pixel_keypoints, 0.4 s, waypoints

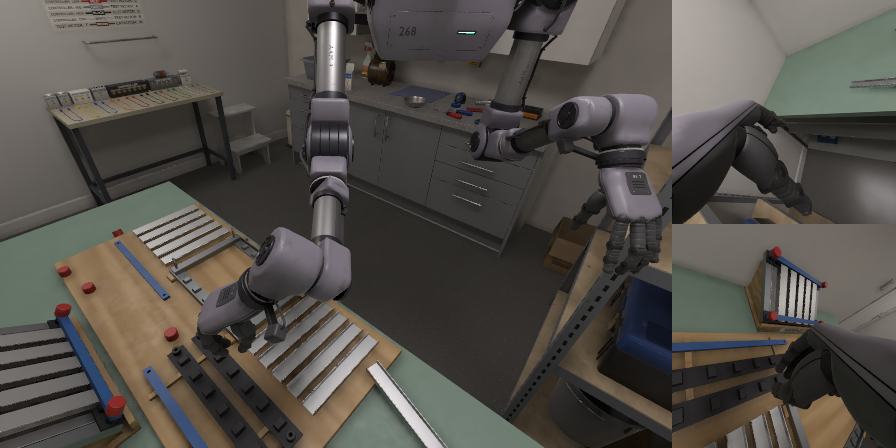R -173 207 547, -2 76 65, -100 1 -4, 14, tips 15 32 124, 22 61 125, 5 61 126, -11 40 66, -27 37 60. L 465 37 585, -2 80 59, 1 -59 80, 96, tips 15 12 123, 26 -105 124, 5 -106 125, -16 -106 122, -40 -102 103. Base. Camera 634, 2 -80 -60

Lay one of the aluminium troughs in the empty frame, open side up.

R381618500406681499386682499t500500500i500499500m500500499r500500500l500500500 L792443500736500500777562500 B467474639
